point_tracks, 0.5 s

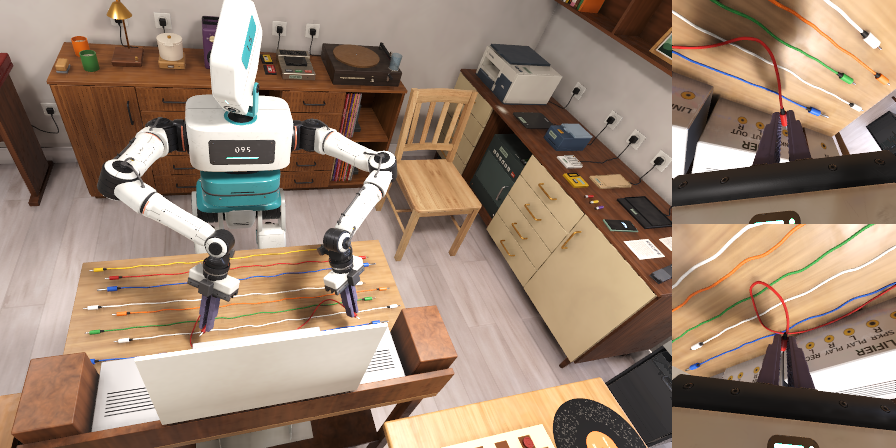R -362 282 1149, -25 90 37, 92 34 -21, 10. L 49 265 1255, 18 85 49, 63 -49 61, 11. Base. Camera 1151, 16 -68 -71
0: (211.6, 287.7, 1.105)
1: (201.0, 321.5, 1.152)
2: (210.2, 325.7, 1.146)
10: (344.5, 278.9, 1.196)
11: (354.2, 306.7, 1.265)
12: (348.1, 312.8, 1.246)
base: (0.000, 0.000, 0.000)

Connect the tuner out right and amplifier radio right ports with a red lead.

0: (247.6, 282.3, 1.133)
1: (244.4, 318.7, 1.176)
2: (251.4, 319.1, 1.177)
10: (340.2, 278.2, 1.194)
11: (345.4, 310.9, 1.248)
12: (339.8, 313.2, 1.239)
